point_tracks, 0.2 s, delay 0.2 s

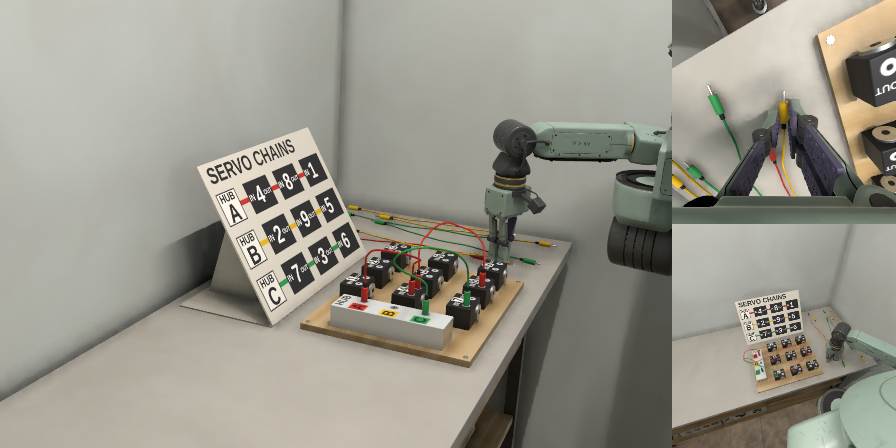R 344 64 1710, -4 95 32, -76 18 -63, 10. Base. Camera 604, 3 -95 -30
0: (506.8, 198.4, 1.672)
1: (505.1, 252.2, 1.719)
2: (495.9, 255.1, 1.701)
base: (0.000, 0.000, 0.000)

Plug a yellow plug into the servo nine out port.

0: (503.3, 197.8, 1.663)
1: (501.1, 251.3, 1.713)
2: (490.3, 253.1, 1.701)
